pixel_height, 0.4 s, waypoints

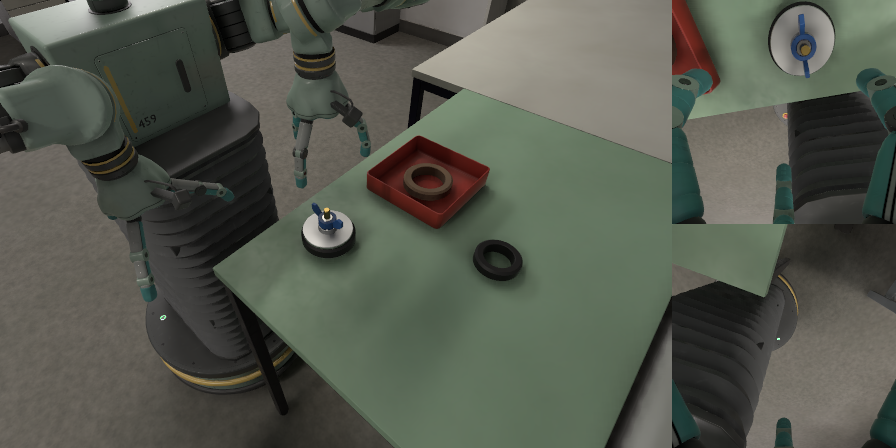R -276 452 402, 8 99 6, -81 10 -58, 142, tips 0 -109 127, 95 55 129, -96 55 129. L -38 413 553, 0 100 0, -41 0 -91, 134, tips 0 75 147, 65 -38 147, -65 -38 147. Camera 582, -2 73 68, 100 3 0

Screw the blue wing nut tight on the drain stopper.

done
